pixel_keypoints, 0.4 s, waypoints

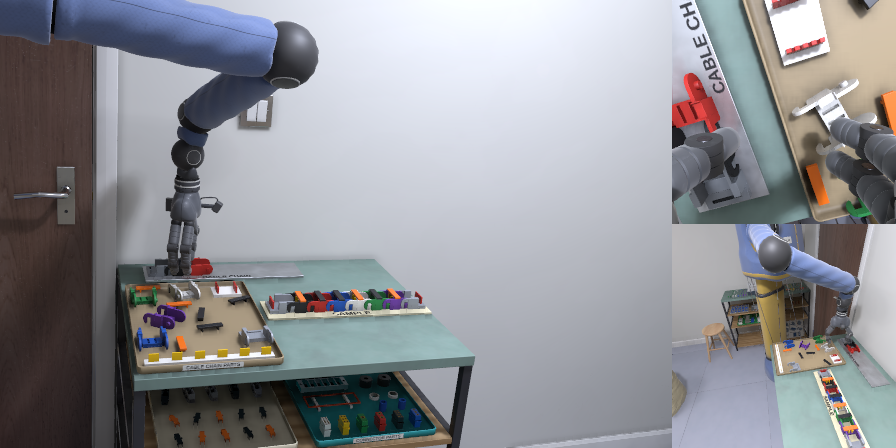R -368 88 1809, -8 95 29, -4 29 -96, 74, tips 0 -48 176, 15 48 178, -15 47 178. Base. Camera 717, 10 -95 -29

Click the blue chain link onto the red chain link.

R341506433351573431326588436t500500500i500500500m500499500 B500500500
